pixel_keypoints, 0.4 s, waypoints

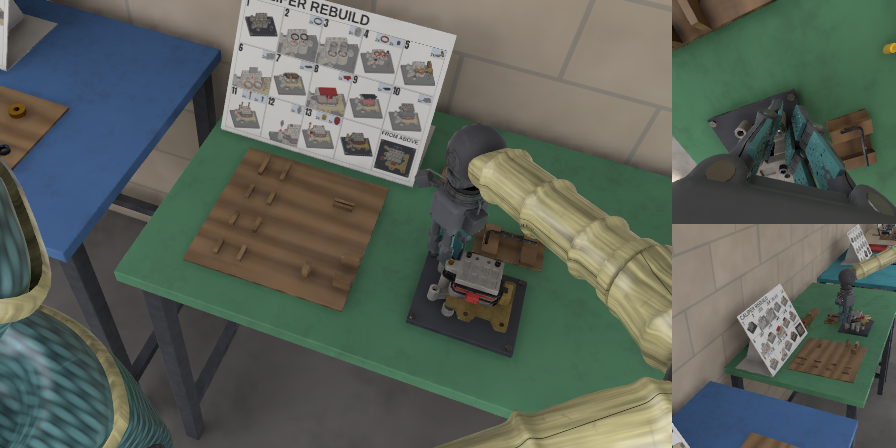R 191 40 1136, -7 62 78, 83 -41 39, 15. Base. Camera 971, 7 -62 -78

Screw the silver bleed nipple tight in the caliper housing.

R613460504593533504606522502 B500500500
